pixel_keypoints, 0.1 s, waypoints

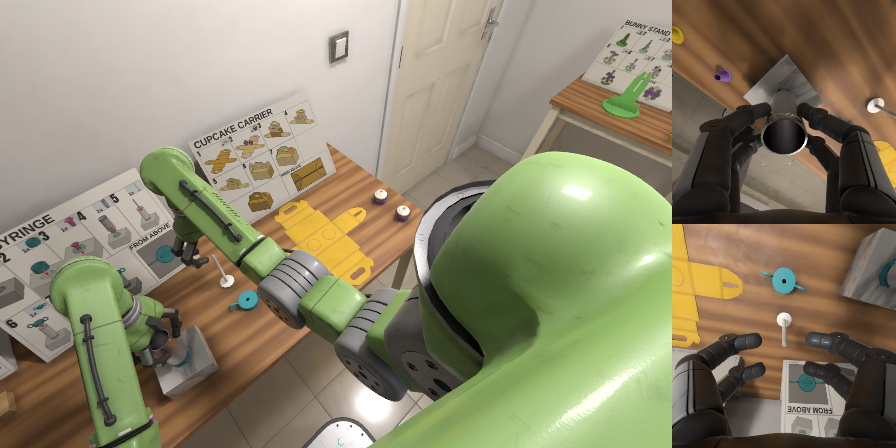R -294 62 757, 0 62 79, -62 62 -49, 42, tips 18 -29 131, 18 29 130, -18 29 131, -18 -29 131. L -357 245 654, 0 62 79, 11 -78 61, 27, tips 20 21 145, 18 -22 146, -18 -21 145, -18 22 146. Base. Camera 820, 0 -62 -79

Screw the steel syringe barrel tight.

R359490499386525499365550499t500500500i500499500m500500500r500500500 L297643497323655503330698492t499512501i500488500m500488501r500511500 B500500500
